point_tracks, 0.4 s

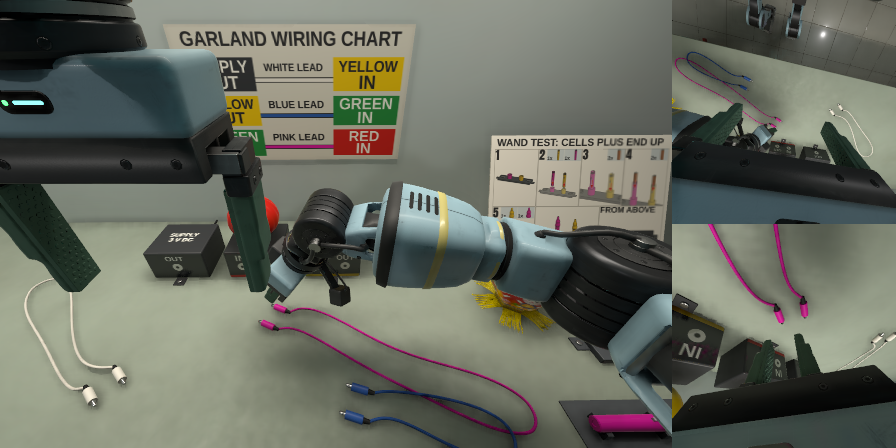R -107 119 498, -44 58 69, -45 52 -73, 30. L -112 30 178, 0 82 58, -100 0 0, 110. Base. Camera 1274, 0 -82 -58
0: (300.4, 255.1, 0.416)
1: (285.2, 278.5, 0.516)
2: (268.8, 297.0, 0.480)
10: (57.8, 53.1, 0.109)
11: (66.9, 267.8, 0.178)
12: (264.0, 267.9, 0.178)
base: (0.000, 0.000, 0.000)

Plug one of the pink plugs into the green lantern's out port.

0: (302.4, 262.0, 0.427)
1: (286.5, 283.9, 0.527)
2: (271.1, 302.7, 0.490)
10: (57.7, 53.3, 0.109)
11: (67.0, 267.9, 0.178)
12: (264.0, 267.9, 0.178)
